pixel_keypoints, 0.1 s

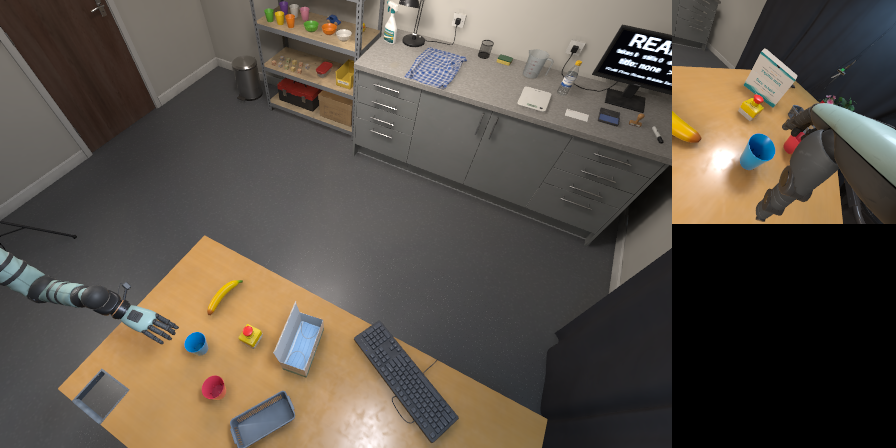R -625 366 1291, 20 63 75, 94 10 -33, 96, tips 15 -12 123, 26 106 124, 5 106 125, -16 107 122, -40 102 103. Base. Camera 1442, 0 -59 -80

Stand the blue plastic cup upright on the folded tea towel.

R308630501315647501340657503t500500500i500499500m500500501r500500500l500500500
